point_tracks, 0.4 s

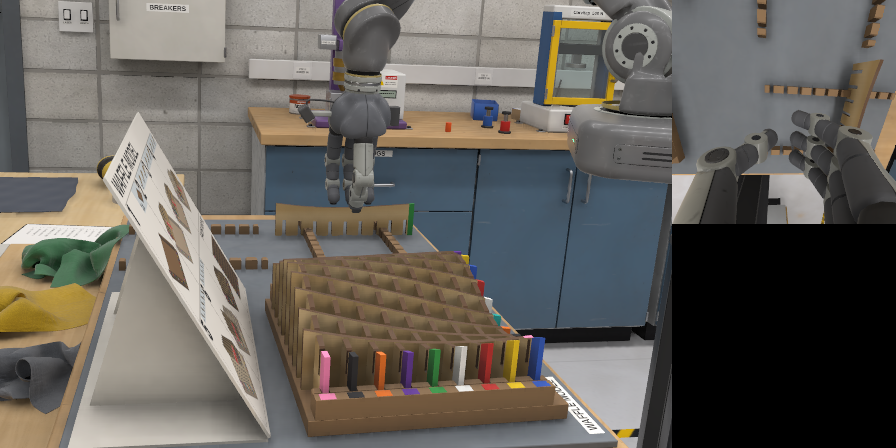R 30 -49 1323, -7 94 33, -18 -34 92, 16, tips 0 -21 176, 30 18 178, 0 18 178, -30 19 178. Base. Camera 428, 5 -96 -27
0: (358.4, 123.4, 1.283)
1: (355.1, 196.9, 1.306)
2: (350.8, 190.4, 1.339)
3: (0.000, -0.021, 0.176)
4: (0.030, 0.018, 0.178)
5: (0.000, 0.018, 0.178)
6: (-0.030, 0.019, 0.178)
base: (0.000, 0.000, 0.000)

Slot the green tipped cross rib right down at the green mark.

0: (346.8, 122.1, 1.382)
1: (344.3, 190.4, 1.406)
2: (340.7, 184.4, 1.439)
4: (0.030, 0.019, 0.178)
